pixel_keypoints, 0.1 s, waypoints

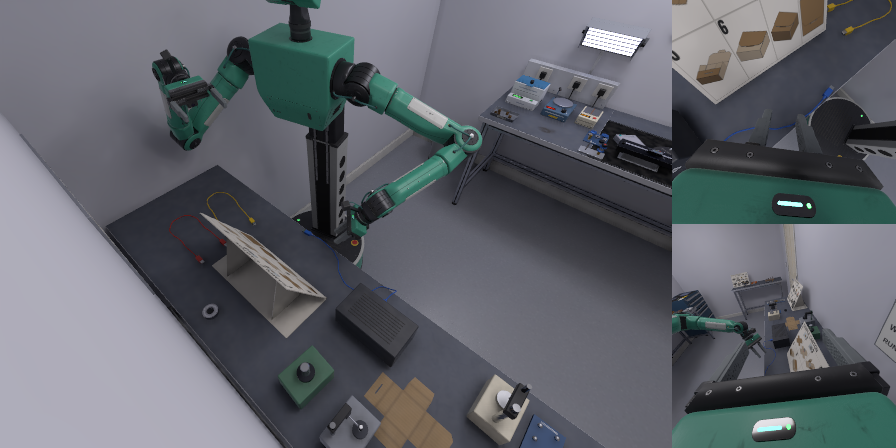R -381 -331 927, 66 69 -30, -73 50 -46, 110. L 7 41 1134, -64 51 58, 1 -75 67, 36. Base. Camera 1879, 1 -66 -75

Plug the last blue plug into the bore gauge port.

R348294500389318500347340500 L512483521493496530489512532 B500500500
